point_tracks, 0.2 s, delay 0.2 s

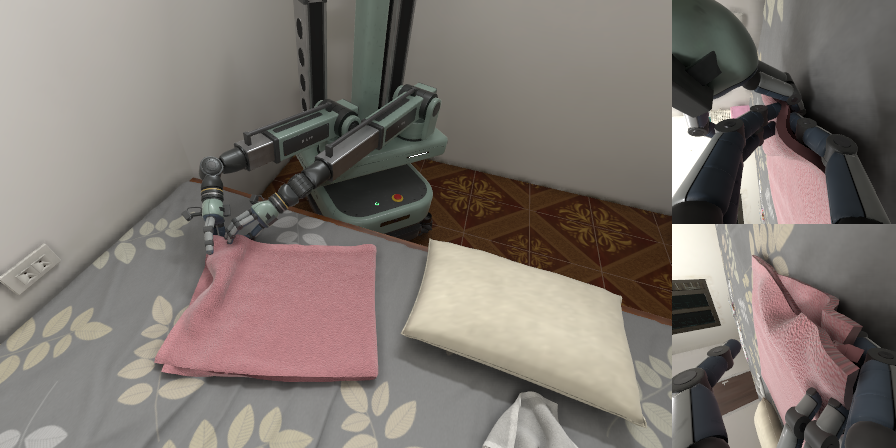R -322 78 895, 15 95 -26, -9 27 96, 95, tips 0 -57 145, 12 56 147, -12 56 146. L -291 43 949, -76 63 -14, 27 50 82, 5, tips 0 11 147, 12 -9 149, -12 -13 148. Camera 775, 1 -69 -73
0: (212.2, 209.9, 0.926)
1: (208.8, 247.9, 0.839)
2: (219.8, 256.2, 0.950)
3: (0.000, -0.057, 0.145)
4: (0.012, 0.056, 0.147)
5: (-0.012, 0.056, 0.146)
10: (265.8, 211.6, 0.966)
11: (234.6, 240.1, 0.960)
12: (230.1, 236.1, 0.939)
13: (0.000, 0.011, 0.147)
14: (0.012, -0.009, 0.149)
15: (-0.012, -0.013, 0.148)

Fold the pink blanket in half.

0: (212.2, 209.9, 0.925)
1: (208.7, 247.9, 0.839)
2: (219.8, 256.1, 0.950)
5: (-0.012, 0.055, 0.147)
10: (267.5, 208.1, 0.946)
11: (235.3, 236.8, 0.938)
12: (231.5, 233.4, 0.922)
13: (0.000, -0.022, 0.127)
14: (0.012, 0.017, 0.134)
15: (-0.012, 0.012, 0.135)
